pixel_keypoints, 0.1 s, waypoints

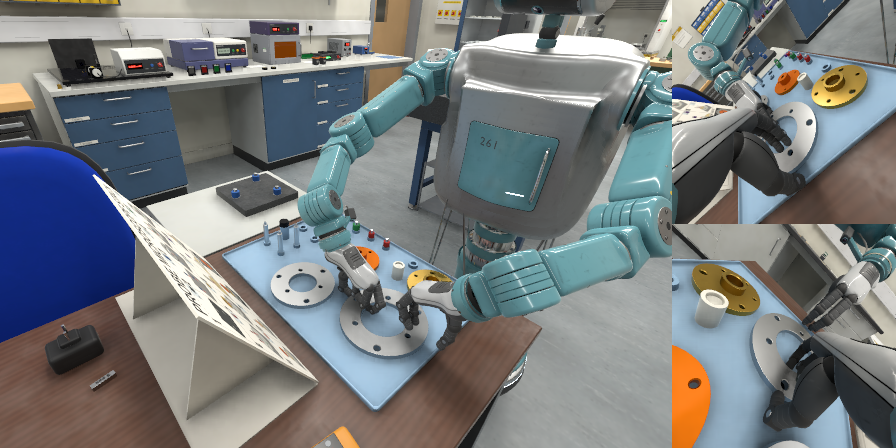R 47 167 699, -2 85 53, 67 41 -63, 22, tips 16 21 107, 17 72 108, 6 45 63. L 157 187 587, -4 84 54, 67 42 -62, 44, tips 15 -17 124, 24 -76 125, 6 -76 125. Base. Camera 514, 3 -85 -53

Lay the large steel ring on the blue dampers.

R526548499517612493527623506t501515495i502485494m500500500 L603581500604675503575643498t500501500i500499500m500500500 B501499500
